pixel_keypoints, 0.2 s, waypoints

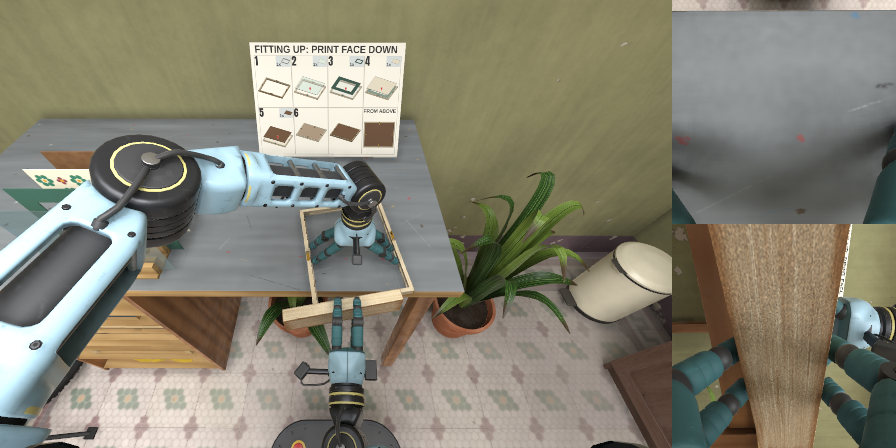R 22 174 579, 3 -78 62, 1 -62 -78, 47, tips 17 -32 131, 19 32 131, -19 32 131, -19 -31 130. L 36 74 665, -2 63 78, -100 -3 -1, 112, tips 17 83 123, 19 -96 111, -19 -89 117, -19 91 115. Base. Head 0 51. Camera 1429, 0 -62 -78

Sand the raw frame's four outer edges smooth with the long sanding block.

R550725502543634492546619512t500523494i501466487m501465488r501534488 L519504505487551504544551505t504516482i500482474m500471455r500527456 B500500500 E499499
